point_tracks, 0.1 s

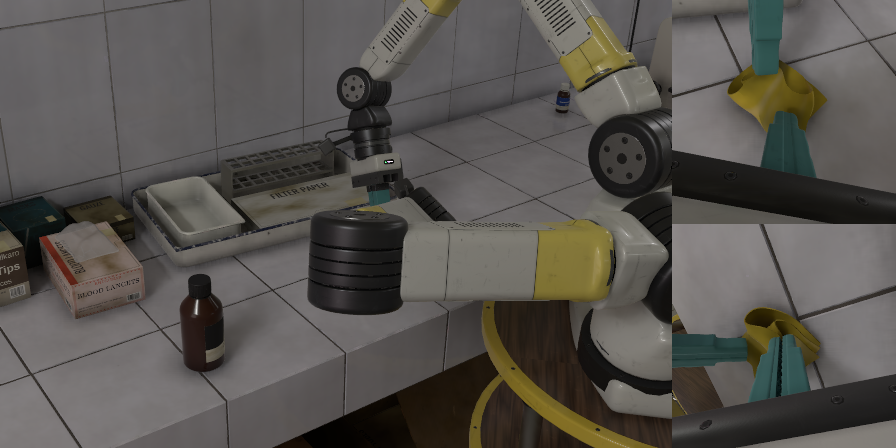R 85 27 1647, 14 99 2, -38 4 92, 2. L 117 68 1593, -1 28 96, 100 2 1, 0. Camera 841, 2 -88 -48
0: (374.6, 169.4, 1.645)
1: (386.8, 238.3, 1.637)
2: (381.4, 238.6, 1.657)
10: (411.7, 245.7, 1.478)
11: (411.3, 264.0, 1.593)
12: (399.3, 263.7, 1.593)

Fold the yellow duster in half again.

0: (373.8, 171.1, 1.658)
1: (388.4, 238.6, 1.643)
2: (384.1, 239.6, 1.662)
10: (411.5, 247.2, 1.479)
11: (411.1, 266.0, 1.594)
12: (399.0, 265.7, 1.594)
